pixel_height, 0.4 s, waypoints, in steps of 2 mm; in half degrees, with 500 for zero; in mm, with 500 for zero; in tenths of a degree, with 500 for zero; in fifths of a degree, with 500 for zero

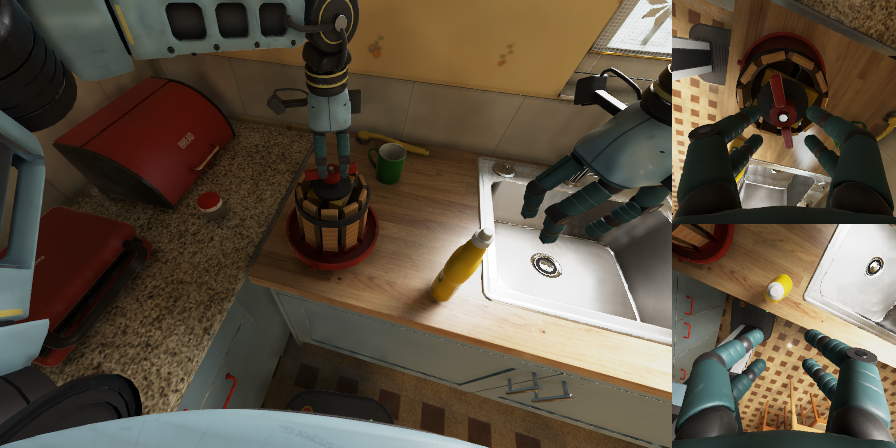R 269 250 193, 0 100 0, 99 0 16, 42, tips 19 -29 131, 19 29 131, -19 29 131, -19 -29 131. L -7 325 390, 4 100 1, -6 -1 100, 46, tips 19 31 131, 19 -31 131, -19 -32 131, -19 32 131. Base. Head 7 53. Camera 1488, 0 80 59, 100 0 0

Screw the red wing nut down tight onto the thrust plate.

R562217619t500500500i500500500m500500500r500500500 L330159581499500503493t500498501i500502500m500504500r500497500 B500500500
